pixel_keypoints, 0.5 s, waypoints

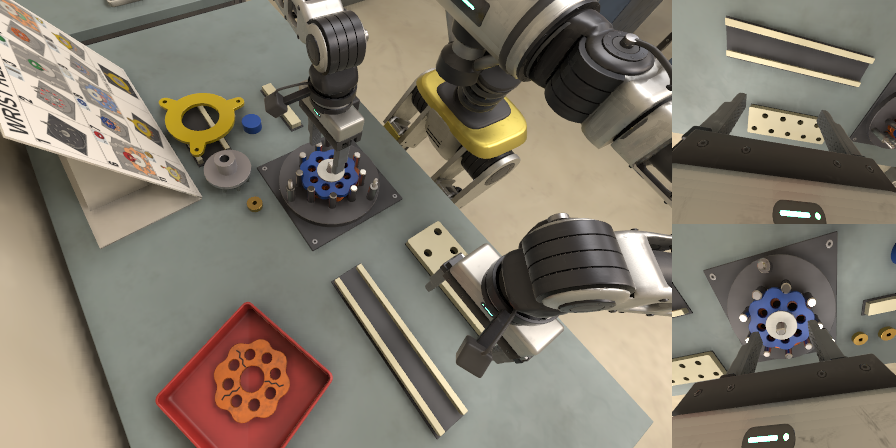R -17 -129 587, -8 45 89, -56 -76 33, 65. L 169 126 440, -8 45 89, -55 -76 34, 99. Base. Camera 566, 8 -45 -89

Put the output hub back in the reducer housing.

R368293464397399473378356468 L672603500 B500500500
